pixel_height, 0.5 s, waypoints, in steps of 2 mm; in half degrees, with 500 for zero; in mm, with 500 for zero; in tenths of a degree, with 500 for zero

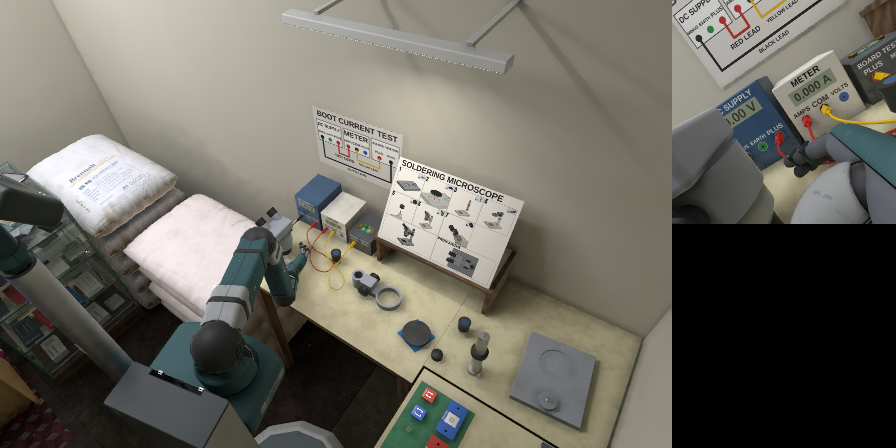R -306 1292 1105, -50 24 83, 86 0 52, 96, tips 15 -12 123, 21 106 124, 4 107 125. Base. Camera 2156, -7 72 69, 100 9 0

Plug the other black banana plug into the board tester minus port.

R283244430501495501500t500500500i500500500m500499500 B500500500
